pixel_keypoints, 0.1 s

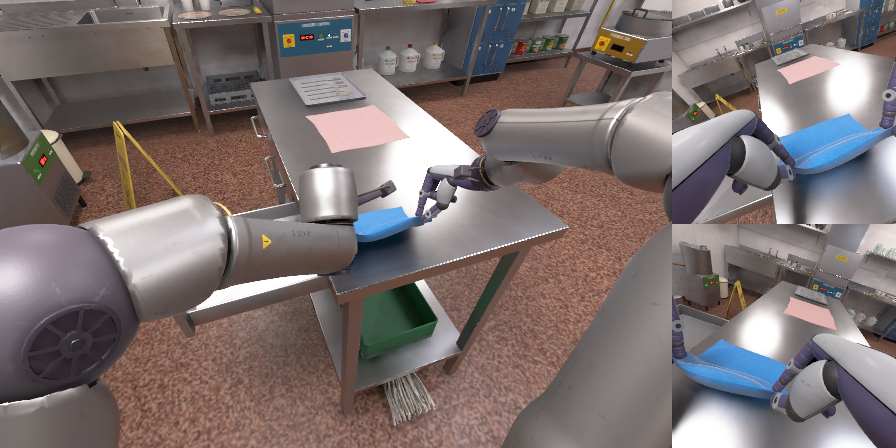R 189 -25 706, -31 73 60, -24 -67 70, 0, tips 18 38 137, 23 54 138, 6 32 79, -11 28 71. L 22 17 664, 29 62 73, 38 63 -68, 0, tips 16 -42 138, 23 -57 139, 6 -35 92, -11 -28 70. Camera 1449, 0 -73 -69

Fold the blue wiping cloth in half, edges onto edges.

R615401496589478493583466500t500509497i500492497m500500501r500500500 L490440493509506496506496495t501488496i499511496m500502496r500499501
